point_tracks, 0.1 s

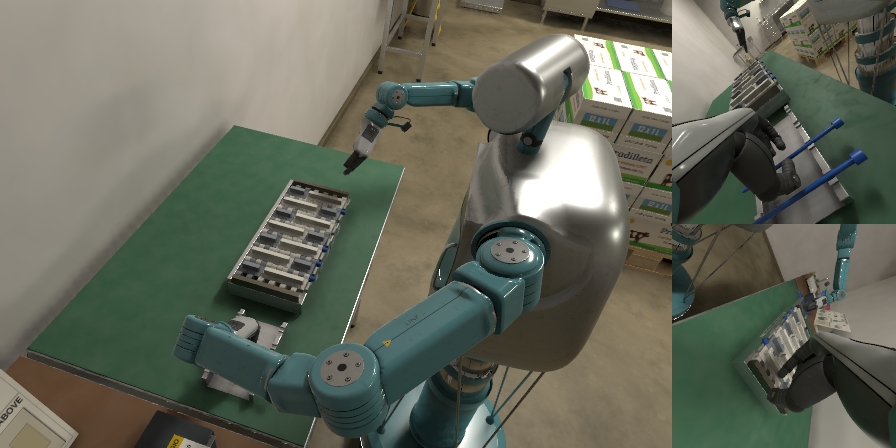R 36 -156 1346, -48 56 68, -30 62 -72, 11, tips 16 29 124, 15 65 126, 6 44 74. L -178 271 987, 0 76 65, -26 63 -73, 8, tips 18 -30 107, 18 -63 108, 7 -44 75. Base. Camera 911, 8 -74 -67
0: (370.9, 136.8, 1.265)
1: (349.5, 163.3, 1.357)
2: (346.4, 169.3, 1.335)
3: (0.016, 0.029, 0.124)
4: (0.015, 0.065, 0.126)
5: (0.006, 0.044, 0.074)
10: (239.0, 320.0, 0.909)
11: (244.0, 363.0, 0.977)
12: (249.5, 351.4, 0.998)
13: (0.018, -0.030, 0.107)
14: (0.018, -0.063, 0.108)
15: (0.007, -0.044, 0.075)
base: (0.000, 0.000, 0.000)

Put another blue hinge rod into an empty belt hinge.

0: (370.9, 136.8, 1.265)
1: (349.5, 163.3, 1.358)
2: (346.4, 169.4, 1.335)
3: (0.015, 0.028, 0.124)
4: (0.015, 0.065, 0.125)
5: (0.006, 0.044, 0.073)
10: (239.1, 322.6, 0.914)
11: (244.2, 365.2, 0.982)
12: (249.6, 353.5, 1.003)
13: (0.017, -0.030, 0.107)
